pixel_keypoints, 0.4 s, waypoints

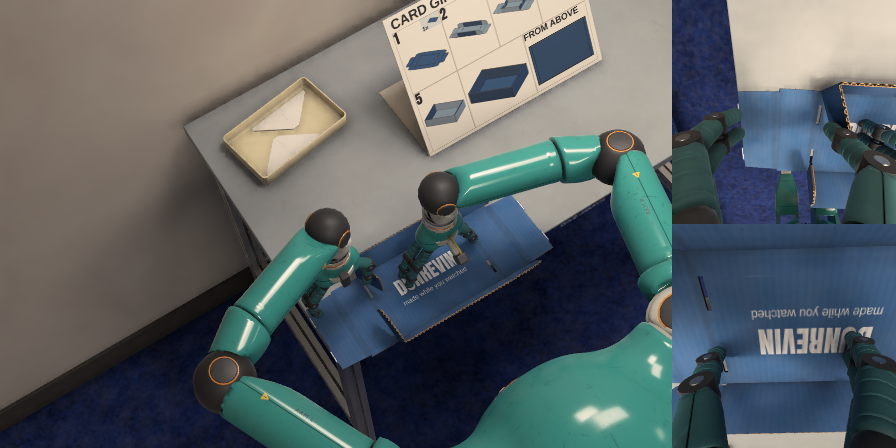R 192 62 1856, 9 48 87, -85 49 -19, 126, tips 0 -75 146, 12 74 147, -12 74 146. L 9 123 1799, 10 48 87, 86 -48 17, 89, tips 0 53 145, 12 -53 146, -12 -52 146. Base. Camera 1676, -10 -49 -87

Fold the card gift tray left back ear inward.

R603507505634526504573581505t500505502i500495502m500500500 L514529517546552516493597516t500502501i500500500m500500500 B500500500
